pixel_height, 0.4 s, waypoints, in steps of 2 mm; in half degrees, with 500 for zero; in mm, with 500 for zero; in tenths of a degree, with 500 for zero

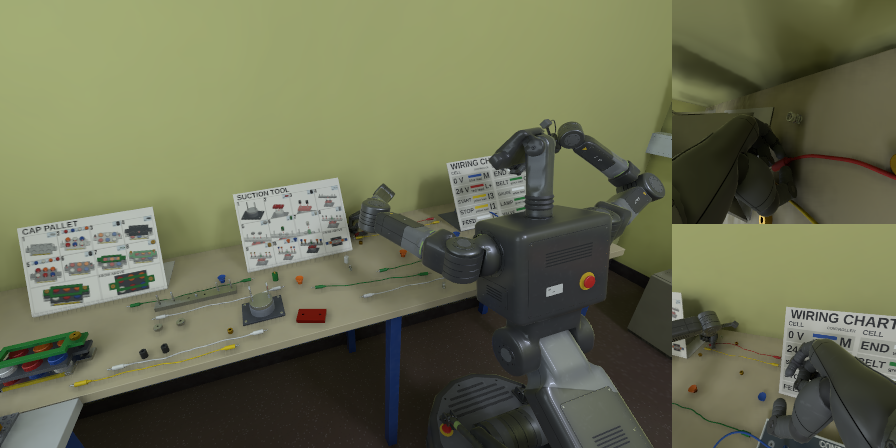R 595 427 1157, -62 76 -19, -29 0 96, 19, tips 17 23 107, 17 70 108, 6 44 74, -9 40 66, -22 39 59. L 48 717 1263, -15 94 -31, 90 0 -43, 3, tips 17 -34 107, 18 -59 108, 6 -43 74, -10 -40 66, -21 -39 60. Base. Camera 1496, -3 46 89, 100 6 0

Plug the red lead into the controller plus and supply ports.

R504172534500500500499t500500500i500500500m500500500r500500500l500500499 L357235388500500500497t501497497i501504498m500500497r500500497l501500497 B500500500
